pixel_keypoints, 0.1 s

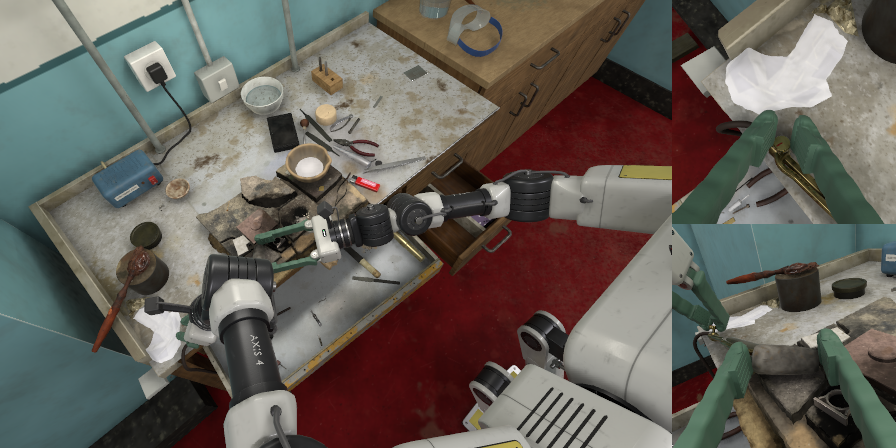R -156 65 824, -97 25 2, -21 -85 49, 58. L -305 216 775, -54 40 74, 12 -84 53, 13. Camera 808, -4 -48 -88

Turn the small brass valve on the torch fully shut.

R481523501430564504426523498 L364650487355645497349665504
